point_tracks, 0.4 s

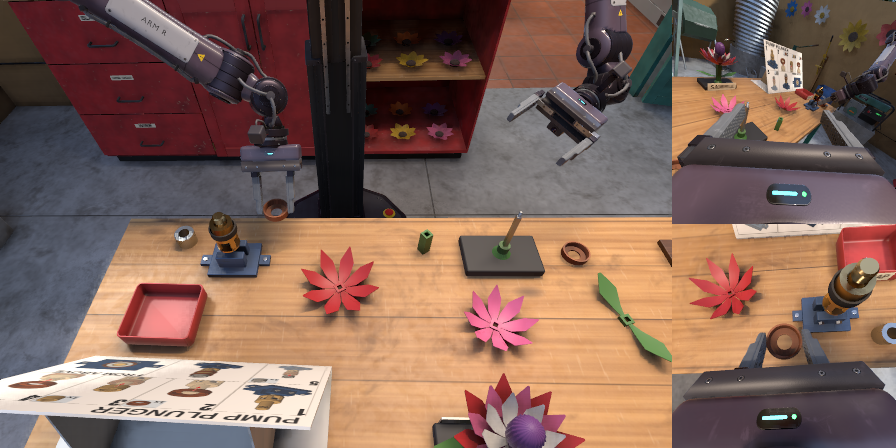R -121 -34 786, 3 97 25, -100 3 2, 50. L 373 -161 725, -79 53 -31, -61 -74 30, 110. Base. Camera 678, -4 -63 -77
0: (270.1, 144.7, 0.756)
1: (291.9, 205.5, 0.785)
2: (257.0, 206.5, 0.787)
10: (577.3, 106.7, 0.762)
11: (511.7, 112.1, 0.745)
12: (565.6, 159.5, 0.706)
base: (0.000, 0.000, 0.000)

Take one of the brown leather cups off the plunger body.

0: (278.3, 170.2, 0.813)
1: (297.1, 226.1, 0.842)
2: (266.9, 226.8, 0.844)
10: (577.4, 106.5, 0.762)
11: (511.8, 111.9, 0.745)
12: (565.7, 159.2, 0.705)
